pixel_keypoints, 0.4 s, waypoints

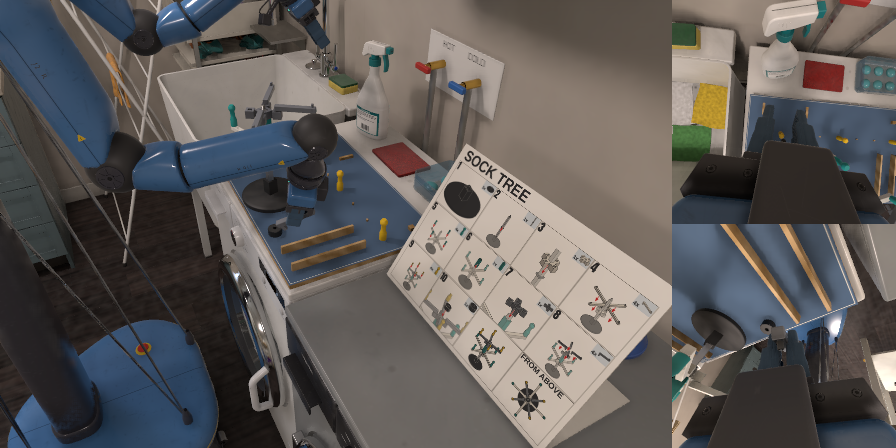R -82 -15 1006, -22 56 80, -1 82 -58, 11. L -38 -456 1264, 49 56 67, 37 56 -74, 26. Base. Camera 1570, 0 -79 -62

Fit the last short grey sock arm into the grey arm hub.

R443400480441468470446478476 L457163500 B500500500
